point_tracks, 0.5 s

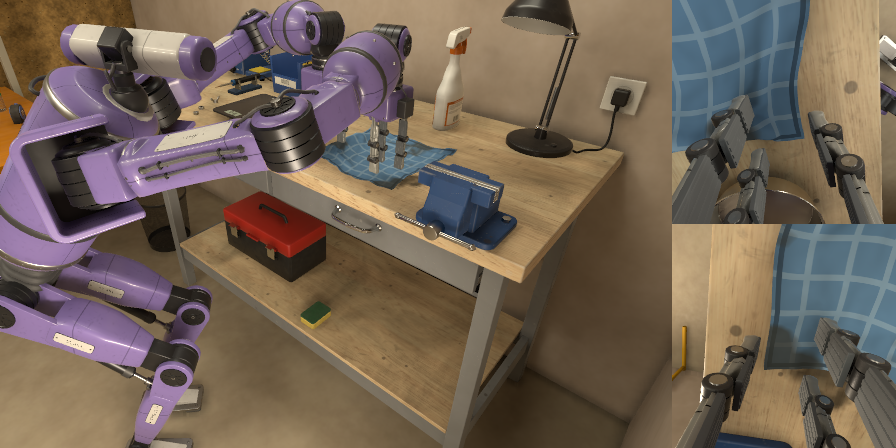R 104 -144 1017, 0 84 55, 68 -40 61, 43. L -26 -226 1138, -1 84 55, -67 40 -62, 44. Camera 1397, 0 -84 -55
0: (384.5, 106.7, 0.951)
1: (372.4, 163.3, 0.997)
2: (389.6, 154.6, 1.036)
10: (324.6, 85.4, 1.072)
11: (315.9, 136.9, 1.118)
12: (333.5, 129.8, 1.158)

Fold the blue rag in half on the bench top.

0: (383.9, 121.5, 0.968)
1: (372.0, 176.5, 1.015)
2: (389.0, 167.5, 1.053)
10: (324.4, 100.0, 1.091)
11: (315.8, 150.0, 1.137)
12: (333.1, 142.6, 1.177)
